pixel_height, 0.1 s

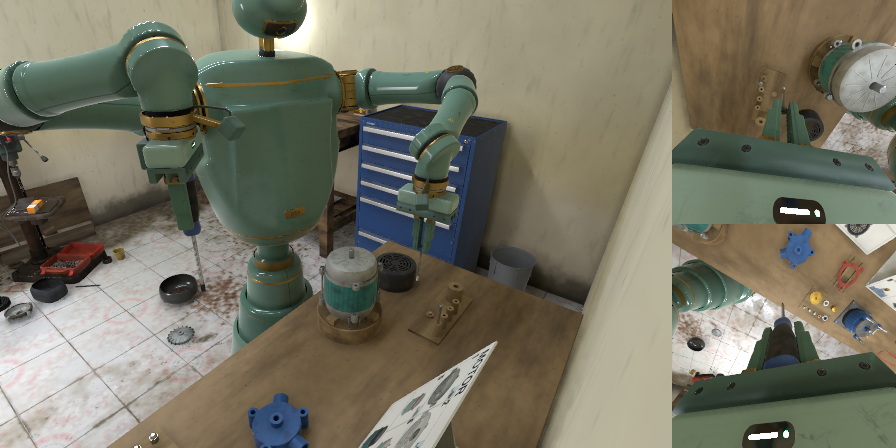R -214 263 518, 0 100 0, 10 0 -100, 29. L 186 424 711, 0 100 -1, -83 0 56, 10. Base. Camera 676, 1 47 88, 100 -1 0

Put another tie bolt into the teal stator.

R187214413500500500490 L408240263501483500490 B500500500
